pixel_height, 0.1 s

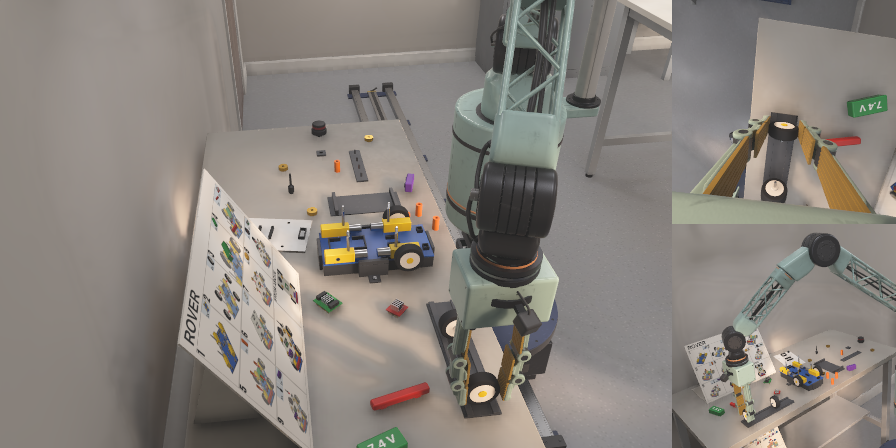R 206 742 611, 0 100 0, -99 0 -11, 56. Base. Camera 798, -2 58 81, 100 3 0

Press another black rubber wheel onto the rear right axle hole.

R483376073500500500488 B500500500
